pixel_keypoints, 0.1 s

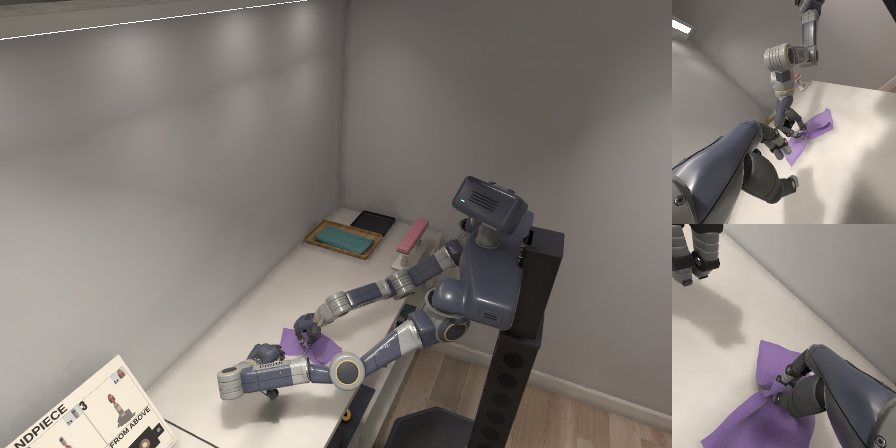R -107 415 1570, -3 86 50, -91 -23 34, 0, tips 15 35 125, 24 48 125, 6 49 126, -10 40 59, -21 40 53. L -188 436 1392, 10 52 85, -44 79 -44, 31, tips 15 -24 125, 24 -69 125, 6 -69 125, -10 -40 66, -22 -39 59. Base. Camera 1179, 2 -86 -51

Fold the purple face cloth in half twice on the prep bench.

R468632495471673495466670495t502516495i498494498m499494497r500501499l500501499 L429693500435719501441700498t500500500i500500500m500500500r500500499l500500499 B500500500
